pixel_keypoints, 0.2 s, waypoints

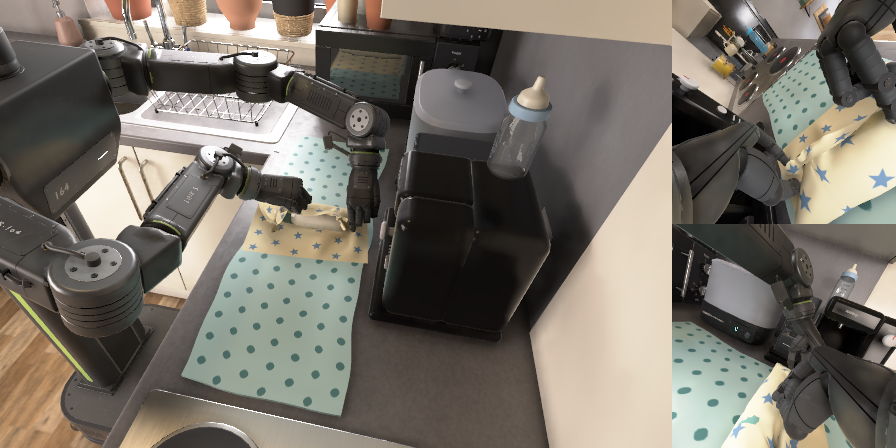R -72 -44 840, 35 43 83, 94 -13 -33, 0, tips 18 36 68, 15 37 103, 5 37 63, -9 33 56, -19 32 50. L 37 -4 825, -3 72 69, 8 -69 72, 9, tips 12 -24 104, 13 -55 105, 5 -36 63, -8 -34 55, -17 -33 50. Camera 615, 3 -72 -69

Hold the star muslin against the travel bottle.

R438422500t500501500i500502500m500500501r500500500l500500500 L520426501517487503516505498t500500500i500500500m501500500r500500499l500500500
